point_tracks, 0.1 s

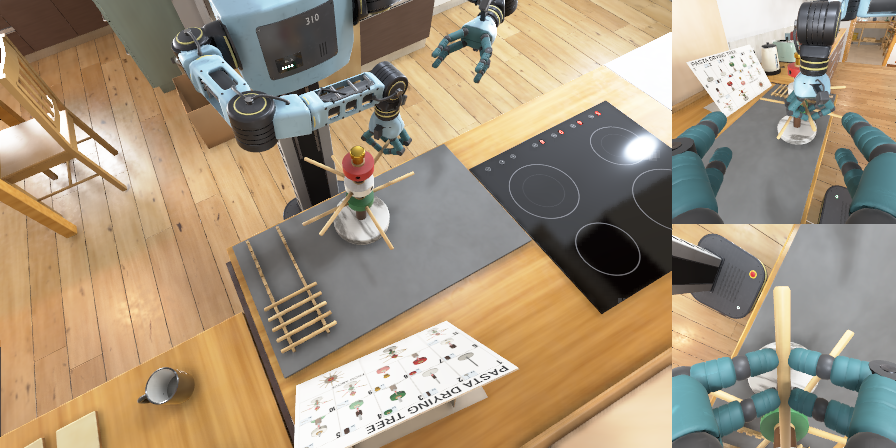R 137 -205 943, 11 48 87, 83 44 -34, 5, tips 19 -11 107, 19 10 108, -19 10 108, -19 -10 108. L 304 -398 857, -57 82 -8, -77 -50 39, 100, tips 19 58 131, 19 -58 131, -19 -58 131, -19 58 131. Base. Camera 939, -9 -47 -88
0: (385.8, 115.9, 0.838)
1: (380.9, 147.0, 0.947)
2: (388.8, 150.3, 0.939)
3: (0.019, -0.011, 0.107)
4: (0.019, 0.010, 0.108)
5: (-0.019, 0.010, 0.108)
6: (-0.019, -0.010, 0.108)
10: (481.7, 27.3, 0.867)
11: (435.0, 57.0, 0.881)
12: (478.5, 72.1, 0.834)
13: (0.019, 0.058, 0.131)
14: (0.019, -0.058, 0.131)
15: (-0.019, -0.058, 0.131)
16: (-0.019, 0.058, 0.131)
base: (0.000, 0.000, 0.000)

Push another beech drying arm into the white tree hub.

0: (385.2, 116.4, 0.837)
1: (381.0, 147.8, 0.945)
2: (387.4, 150.4, 0.938)
3: (0.019, -0.008, 0.105)
4: (0.019, 0.004, 0.103)
5: (-0.019, 0.004, 0.103)
6: (-0.019, -0.004, 0.103)
10: (481.8, 27.3, 0.867)
11: (435.0, 57.0, 0.881)
12: (478.6, 72.1, 0.834)
